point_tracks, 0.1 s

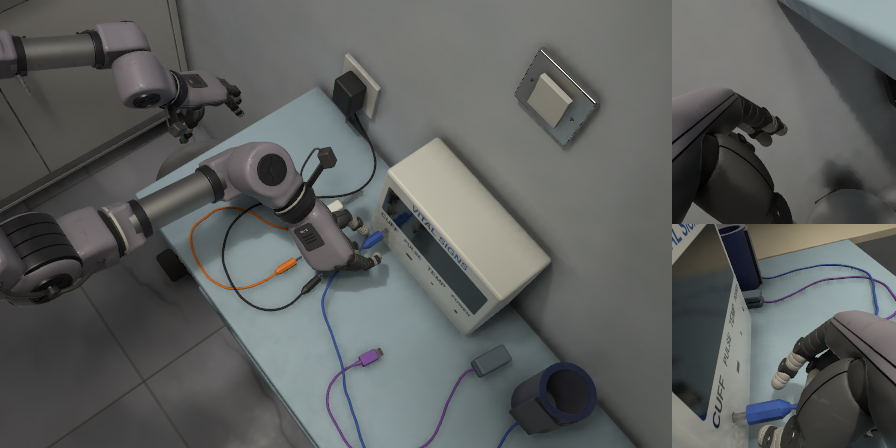R 48 32 1072, 59 8 81, 26 93 -28, 18, tips 14 23 124, 22 69 125, 5 43 74, -11 40 66, -27 37 59. L -235 -190 1296, -9 41 91, -79 53 -31, 96, tips 15 12 123, 26 -105 124, 5 -106 125, -16 -106 122, -40 -102 103. Camera 1855, 9 -41 -91
0: (319.6, 238.4, 0.975)
1: (362.9, 232.0, 1.078)
2: (369.4, 254.9, 1.067)
3: (0.014, 0.023, 0.124)
4: (0.022, 0.069, 0.125)
5: (0.005, 0.043, 0.074)
6: (-0.011, 0.040, 0.066)
7: (-0.027, 0.037, 0.059)
10: (204.7, 84.2, 1.187)
11: (183.6, 137.1, 1.278)
12: (235.7, 107.1, 1.314)
13: (0.015, 0.012, 0.123)
14: (0.026, -0.105, 0.124)
15: (0.005, -0.106, 0.125)
16: (-0.016, -0.106, 0.122)
17: (-0.040, -0.102, 0.103)

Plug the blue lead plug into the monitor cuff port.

0: (318.5, 238.4, 0.976)
1: (363.1, 232.2, 1.077)
2: (369.2, 255.2, 1.067)
10: (204.8, 84.3, 1.187)
11: (183.8, 137.2, 1.278)
12: (235.8, 107.2, 1.314)
